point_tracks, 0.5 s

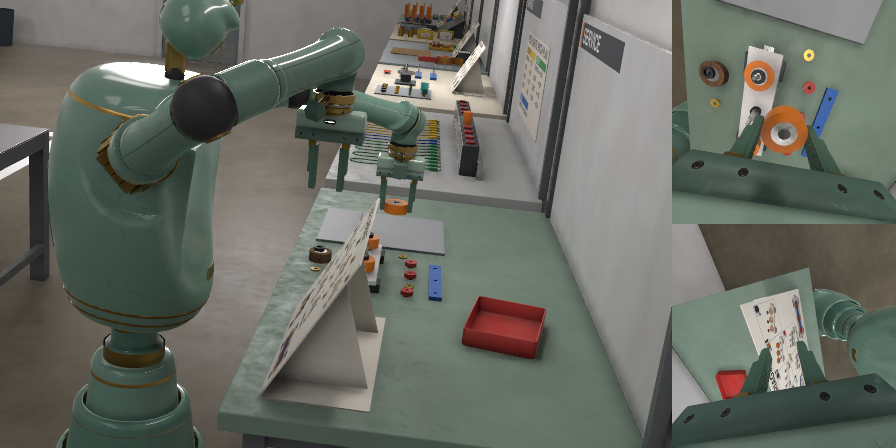R -16 -70 1545, -9 95 30, -99 -12 9, 36. L 144 -44 2226, -9 95 30, 99 11 -5, 55. Base. Camera 769, 9 -95 -30
0: (331.7, 110.0, 1.509)
1: (341.8, 183.0, 1.543)
2: (308.8, 179.1, 1.548)
10: (400.9, 156.1, 2.190)
11: (410.7, 206.4, 2.224)
12: (379.7, 202.9, 2.229)
base: (0.000, 0.000, 0.000)

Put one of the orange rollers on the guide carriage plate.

0: (331.1, 109.8, 1.509)
1: (341.2, 182.8, 1.543)
2: (308.2, 178.9, 1.548)
10: (374.3, 171.2, 2.171)
11: (382.0, 221.5, 2.204)
12: (356.0, 218.4, 2.208)
base: (0.000, 0.000, 0.001)
